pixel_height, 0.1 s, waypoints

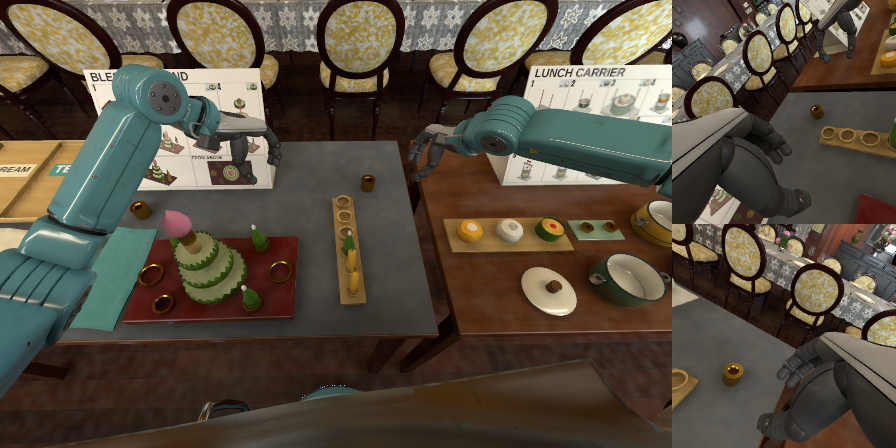R 185 456 481, -31 95 0, -2 0 100, 46, tips 15 17 124, 21 78 125, 4 77 125. L -144 397 411, 14 99 -10, -56 0 -83, 46, tips 15 -16 125, 21 -77 125, 4 -77 125. Base. Head -8 55. Camera 609, 0 82 57, 100 0 0

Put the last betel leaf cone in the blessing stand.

R416165153500500500501t500500499i500500500m500500500 L292176203501496504501t500500500i500500500m500501500 B501500500 E503500
